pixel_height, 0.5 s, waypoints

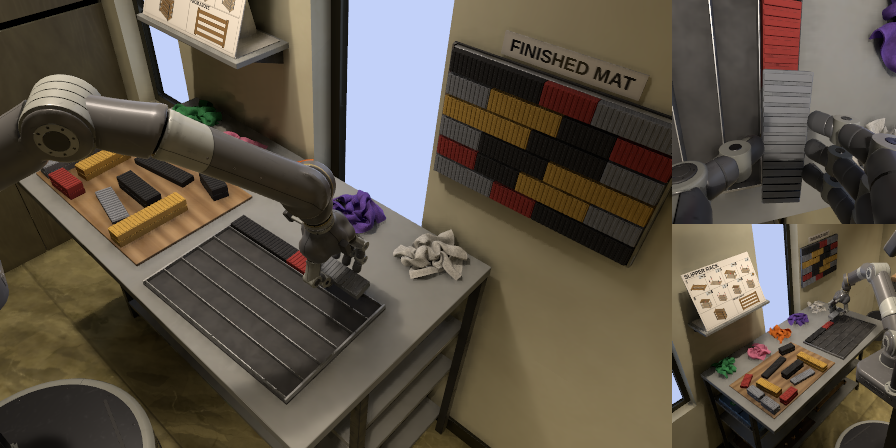R 6 865 827, 19 96 22, 64 -29 71, 39, tips 0 -32 175, 30 31 178, 0 31 178, -30 31 178. Base. Camera 955, 0 66 75, 100 -1 0

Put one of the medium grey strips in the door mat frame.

R347278071501498498485t500523492i500489497m500487497r500487497 B500500500
